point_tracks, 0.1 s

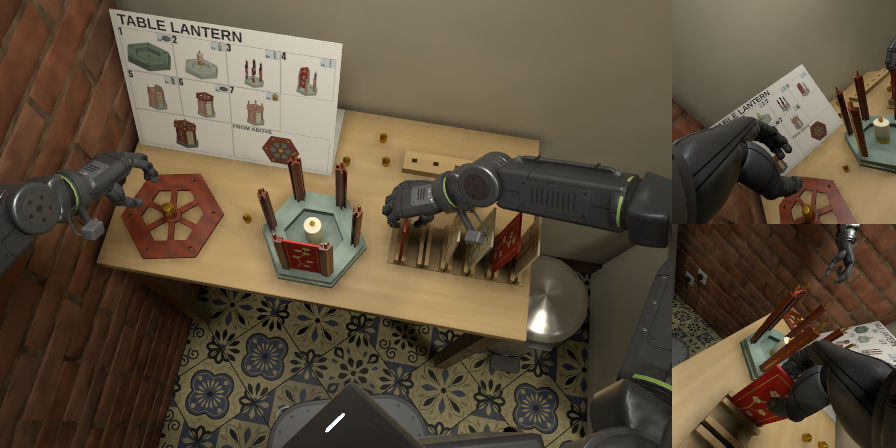R 125 -3 970, 0 34 94, -100 -9 3, 23, tips 13 21 105, 18 57 105, 4 57 105, -11 58 102, -23 60 92. L -306 -56 876, 27 28 92, -36 92 -17, 30, tips 12 -18 105, 20 -60 105, 6 -61 105, -8 -34 55, -18 -33 50. Base. Camera 1063, 0 -34 -94
0: (415.5, 195.0, 0.858)
1: (418.5, 222.5, 0.970)
2: (393.8, 220.3, 0.971)
3: (0.013, 0.021, 0.105)
4: (0.018, 0.057, 0.105)
5: (0.004, 0.057, 0.105)
6: (-0.011, 0.058, 0.102)
7: (-0.023, 0.060, 0.092)
10: (91.2, 158.9, 0.765)
11: (135.9, 202.1, 0.872)
12: (149.0, 173.8, 0.880)
13: (0.012, -0.018, 0.105)
14: (0.020, -0.060, 0.105)
15: (0.006, -0.061, 0.105)
16: (-0.008, -0.034, 0.055)
17: (-0.018, -0.033, 0.050)
base: (0.000, 0.000, 0.000)

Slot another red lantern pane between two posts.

0: (415.5, 195.1, 0.858)
1: (415.4, 222.3, 0.970)
2: (396.8, 220.7, 0.971)
3: (0.013, 0.027, 0.105)
4: (0.018, 0.052, 0.105)
5: (0.004, 0.052, 0.105)
6: (-0.011, 0.053, 0.102)
7: (-0.024, 0.054, 0.092)
10: (91.3, 158.8, 0.766)
11: (136.0, 201.9, 0.872)
12: (149.0, 173.9, 0.880)
13: (0.012, -0.019, 0.105)
16: (-0.008, -0.033, 0.055)
